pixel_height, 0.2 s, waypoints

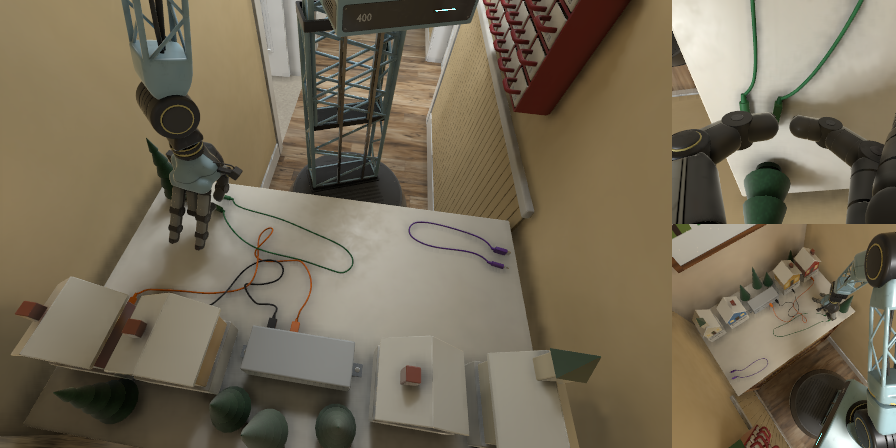R -283 630 466, 0 100 0, -31 0 -95, 10, tips 0 -18 158, 30 119 162, 0 16 160, -30 124 158. Base. Camera 676, 2 84 54, 100 -2 0

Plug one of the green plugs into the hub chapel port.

R215201043500509500501t500500500i500506494m500500500r500501499
